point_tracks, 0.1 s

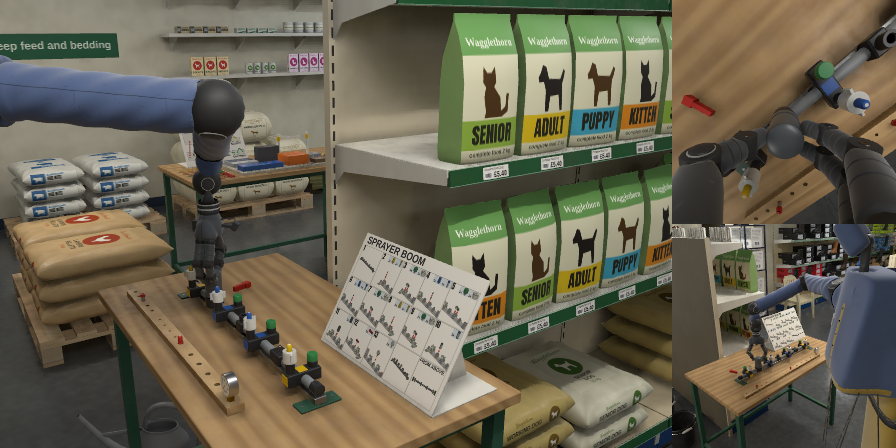R -346 138 1749, 1 96 28, -21 27 -94, 38, tips 0 -31 176, 15 29 178, -15 29 178. Base. Camera 1584, -1 -96 -28
0: (209.3, 231.4, 1.716)
1: (216.0, 268.6, 1.776)
2: (207.9, 275.8, 1.722)
3: (0.000, -0.031, 0.176)
4: (0.015, 0.029, 0.178)
5: (-0.015, 0.029, 0.178)
base: (0.000, 0.000, 0.000)

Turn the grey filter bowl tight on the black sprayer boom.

0: (209.1, 231.3, 1.716)
1: (215.4, 269.5, 1.769)
2: (208.7, 274.8, 1.729)
3: (0.000, -0.018, 0.172)
4: (0.015, 0.018, 0.175)
5: (-0.015, 0.018, 0.175)
